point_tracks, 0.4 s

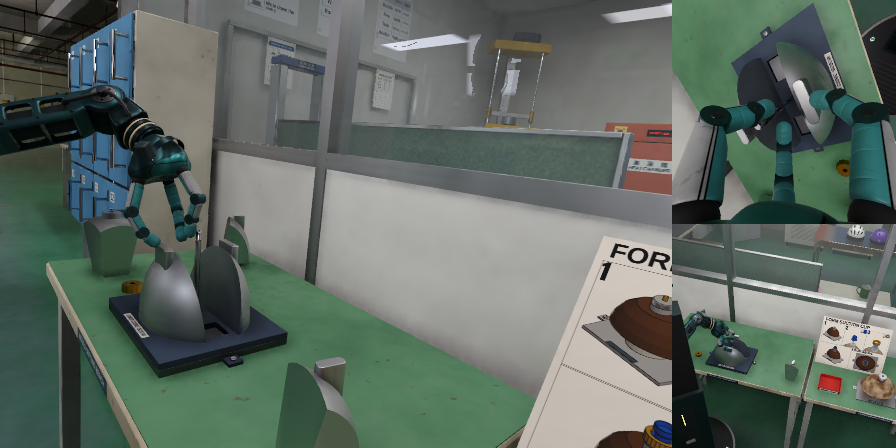R -259 14 689, 26 97 2, -91 24 33, 35, tips 0 -20 151, 34 20 152, -16 9 153. Base. Camera 334, 11 -98 -18
0: (157.9, 160.7, 0.686)
1: (190.9, 227.5, 0.680)
2: (164.5, 235.2, 0.698)
3: (0.000, -0.020, 0.151)
4: (0.034, 0.020, 0.152)
5: (-0.016, 0.009, 0.153)
base: (0.000, 0.000, 0.000)

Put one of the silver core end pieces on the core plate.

0: (149.5, 144.8, 0.688)
1: (216.0, 188.7, 0.705)
2: (182.3, 214.0, 0.734)
3: (0.000, -0.036, 0.152)
4: (0.042, 0.025, 0.153)
5: (-0.032, 0.018, 0.153)
